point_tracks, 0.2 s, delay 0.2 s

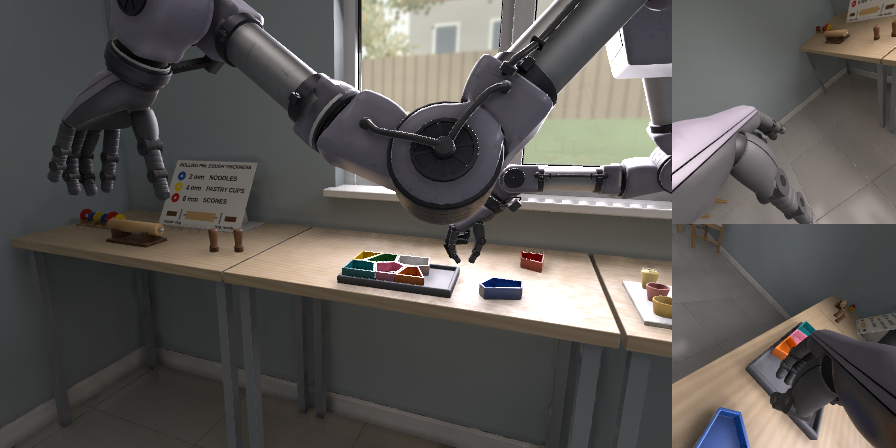R 324 85 1095, 1 98 22, -99 -2 14, 19, tips 15 30 124, 22 64 125, 5 64 125, -11 40 66, -27 37 59. L -255 -45 534, 1 97 23, 88 10 -46, 96, tips 15 12 123, 26 -105 124, 5 -106 125, -16 -106 122, -40 -102 103. Base. Camera 429, -1 -97 -23
0: (466.4, 210.0, 1.069)
1: (471.6, 257.1, 1.093)
2: (455.6, 256.5, 1.098)
3: (0.015, 0.030, 0.124)
4: (0.022, 0.064, 0.125)
5: (0.005, 0.064, 0.125)
6: (-0.011, 0.040, 0.066)
7: (-0.027, 0.037, 0.059)
10: (114.9, 83.8, 0.506)
11: (160.4, 189.1, 0.507)
12: (97.4, 183.4, 0.560)
13: (0.015, 0.012, 0.123)
14: (0.026, -0.105, 0.124)
15: (0.005, -0.106, 0.125)
16: (-0.016, -0.106, 0.122)
17: (-0.040, -0.102, 0.103)
base: (0.000, 0.000, 0.000)

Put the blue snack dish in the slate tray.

0: (478.3, 214.1, 1.069)
1: (482.8, 261.7, 1.088)
2: (466.8, 259.7, 1.103)
6: (-0.012, 0.041, 0.065)
7: (-0.027, 0.037, 0.060)
10: (114.8, 83.8, 0.506)
11: (160.2, 189.1, 0.508)
12: (97.3, 183.4, 0.561)
